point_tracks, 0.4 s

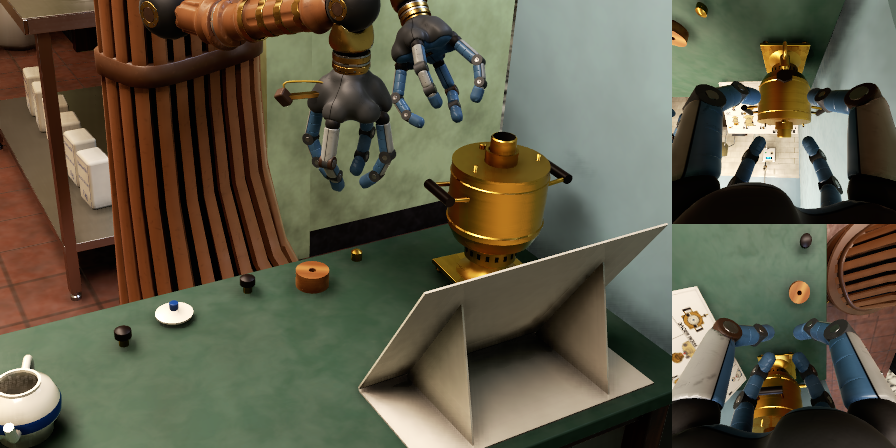R 19 -84 1541, -2 87 49, 46 -42 78, 45, tips 0 -32 179, 32 0 179, 0 32 178, -32 0 178. L 203 -217 1729, 28 93 -26, 43 12 89, 95, tips 0 57 179, 57 0 178, 0 -57 179, -57 0 179. Base. Camera 908, 3 -88 -48
0: (348.8, 104.0, 1.483)
1: (337.4, 179.7, 1.516)
2: (355.3, 164.8, 1.567)
3: (0.000, -0.032, 0.179)
4: (0.032, 0.000, 0.179)
5: (0.000, 0.032, 0.178)
6: (-0.032, 0.000, 0.178)
10: (425.4, 48.5, 1.760)
11: (454.9, 112.5, 1.780)
12: (434.6, 98.0, 1.678)
13: (0.000, 0.057, 0.179)
14: (0.057, 0.000, 0.178)
15: (0.000, -0.057, 0.179)
16: (-0.057, 0.000, 0.179)
base: (0.000, 0.000, 0.000)

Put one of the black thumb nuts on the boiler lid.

0: (311.0, 123.4, 1.501)
1: (300.0, 197.8, 1.534)
2: (319.7, 182.6, 1.585)
3: (0.000, -0.033, 0.179)
4: (0.033, 0.000, 0.179)
6: (-0.033, 0.000, 0.179)
10: (425.4, 48.5, 1.760)
11: (454.9, 112.5, 1.780)
12: (434.5, 98.0, 1.678)
15: (0.000, -0.058, 0.179)
